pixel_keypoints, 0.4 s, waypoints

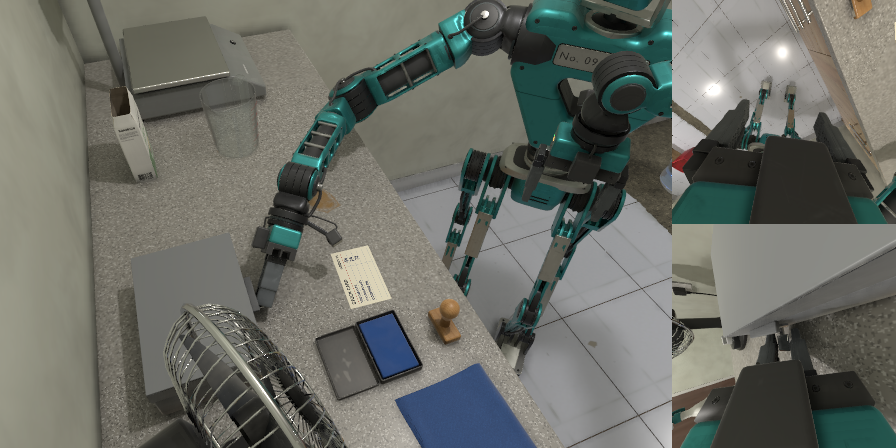R -122 126 805, -27 96 -10, -24 3 97, 21. L 357 -37 747, -1 67 75, -91 -31 27, 94. Camera 1626, 1 -67 -75

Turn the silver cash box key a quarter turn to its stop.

R448508501428609513428606489
